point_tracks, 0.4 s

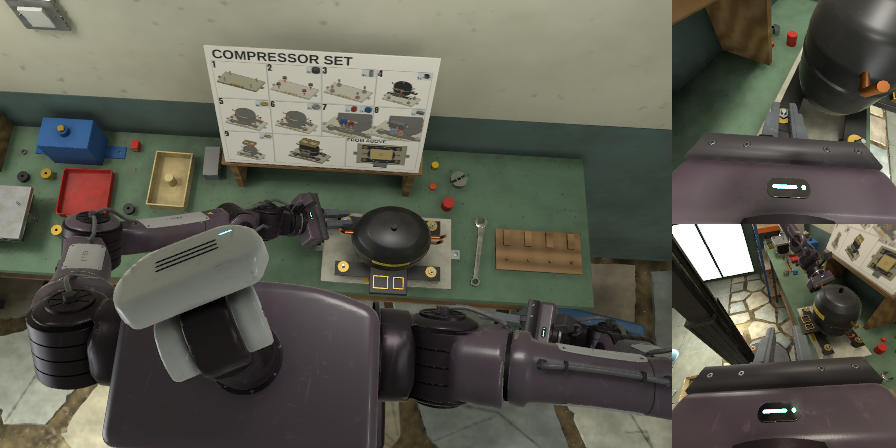R 273 187 1087, -89 -9 46, 26 -92 31, 24. L 21 -12 1360, 82 -3 57, 25 91 -32, 12. Base. Camera 1339, 0 -32 -95
0: (552.1, 336.0, 1.032)
1: (481.3, 335.9, 1.080)
2: (485.6, 312.8, 1.093)
10: (299.4, 219.2, 1.291)
11: (345.8, 224.1, 1.355)
12: (342.2, 211.5, 1.365)
base: (0.000, 0.000, 0.000)

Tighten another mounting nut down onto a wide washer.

0: (552.1, 336.3, 1.032)
1: (481.3, 336.2, 1.080)
2: (485.6, 313.0, 1.093)
10: (298.7, 208.2, 1.299)
11: (344.5, 221.6, 1.357)
12: (344.4, 213.4, 1.363)
